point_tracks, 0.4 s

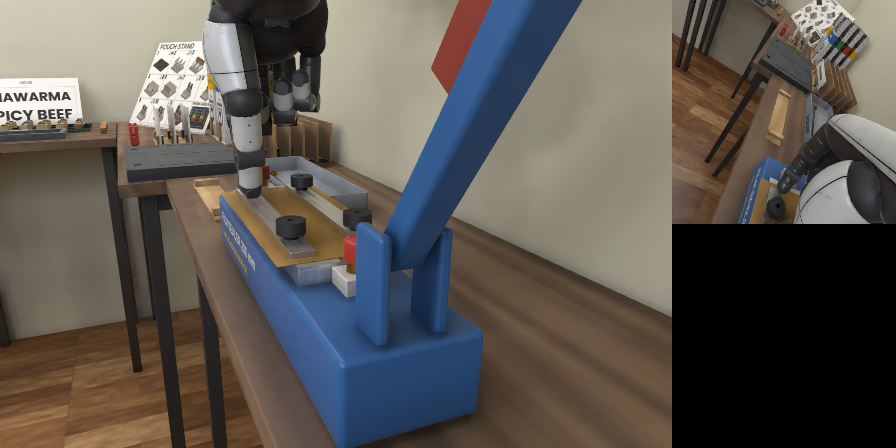R -85 -54 494, 1 95 31, -21 -30 93, 18, tips 21 39 177, 22 95 178, 9 62 105, -14 57 93, -31 56 85. Base. Camera 205, 0 -95 -31
0: (239.5, 36.7, 0.456)
1: (248.5, 171.8, 0.476)
2: (246.7, 163.8, 0.511)
3: (0.021, 0.039, 0.177)
4: (0.022, 0.095, 0.178)
5: (0.009, 0.062, 0.105)
6: (-0.014, 0.057, 0.093)
7: (-0.031, 0.056, 0.085)
base: (0.000, 0.000, 0.000)

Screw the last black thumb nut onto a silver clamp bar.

0: (240.1, 37.4, 0.456)
1: (247.7, 171.8, 0.478)
2: (246.2, 165.2, 0.508)
3: (0.021, 0.046, 0.177)
4: (0.022, 0.090, 0.178)
7: (-0.030, 0.056, 0.085)
